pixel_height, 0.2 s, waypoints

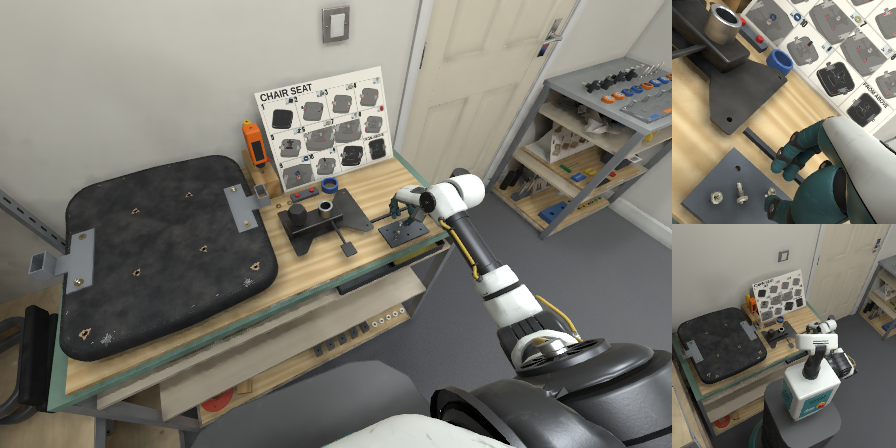R 188 619 521, -4 100 6, -59 -7 80, 21, tips 15 29 124, 24 65 125, 7 65 125, -10 40 66, -22 39 60. Base. Head -20 50. Camera 677, 0 78 63, 100 0 0

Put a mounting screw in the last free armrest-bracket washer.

R401218053500500500499t500500500m500500500r500501500l500500500 B500500500
